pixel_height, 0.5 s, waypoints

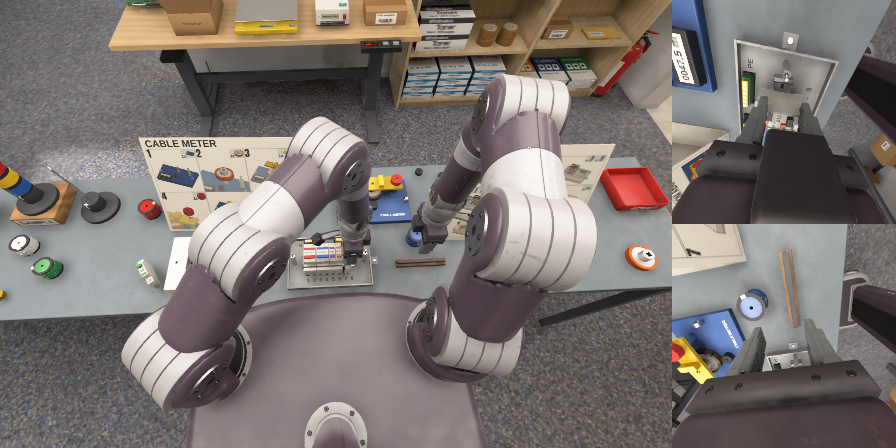R 232 770 353, 0 100 0, 5 0 -100, 55. L 39 816 334, 0 100 0, 5 0 -100, 44. Base. Camera 904, 0 89 46, 100 0 0

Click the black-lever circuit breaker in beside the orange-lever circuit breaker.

R421239134500500500500 L347251084500501500490 B500500500
